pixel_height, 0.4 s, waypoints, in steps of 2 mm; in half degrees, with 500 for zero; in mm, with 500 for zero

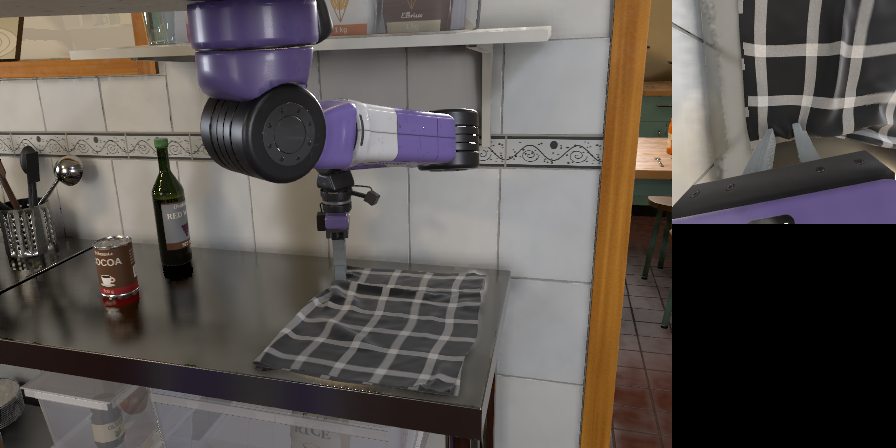R -16 522 1312, 0 100 0, -5 0 -100, 30. Camera 1416, -1 30 95, 100 5 0

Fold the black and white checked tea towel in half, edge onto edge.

R336259457500501501499
